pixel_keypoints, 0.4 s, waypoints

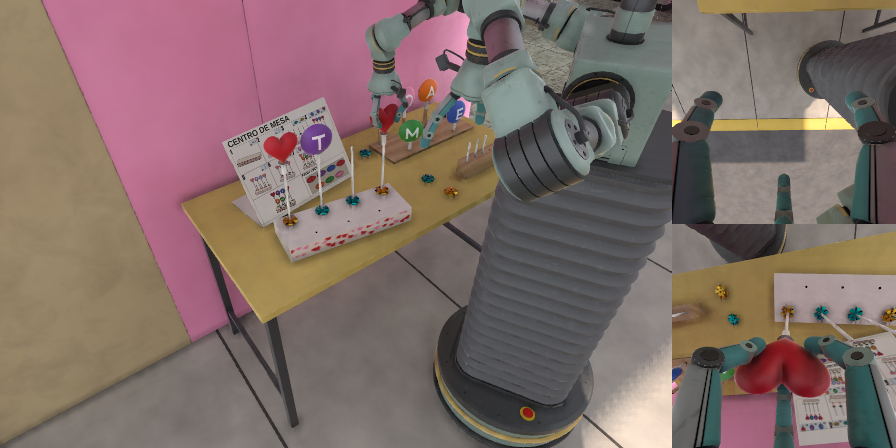R 145 -311 1331, 9 74 67, -99 2 11, 51, tips 0 -32 146, 29 18 146, -30 17 147. L 246 -158 832, 4 75 66, 44 -60 66, 142, tips 0 82 147, 71 -41 147, -71 -41 147. Base. Camera 988, -4 -75 -66

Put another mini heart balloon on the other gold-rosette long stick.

R547285501561341500534343501t500498500i501500500m499500500 L643277500 B500500500
